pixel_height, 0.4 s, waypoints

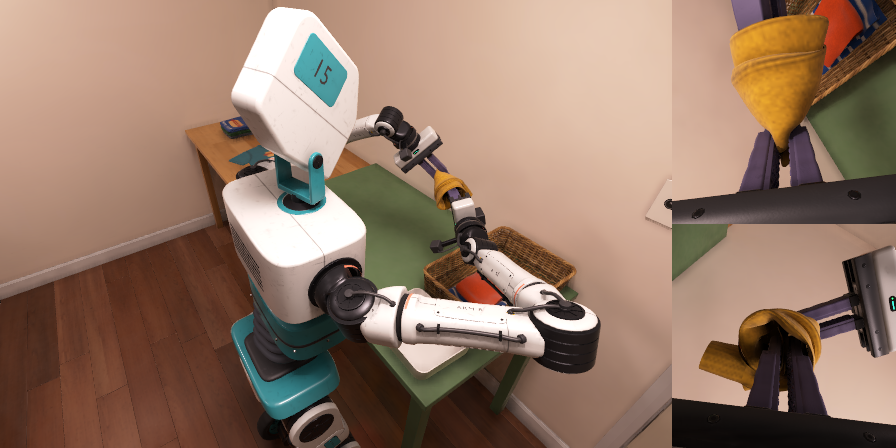R 305 561 875, 0 0 100, -31 -95 0, 8. L 314 572 938, 71 71 0, -71 71 1, 10. Base. Camera 944, -1 61 79, 100 2 0

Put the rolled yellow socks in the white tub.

R451192382500500500501 L443170373500500500496 B500500500
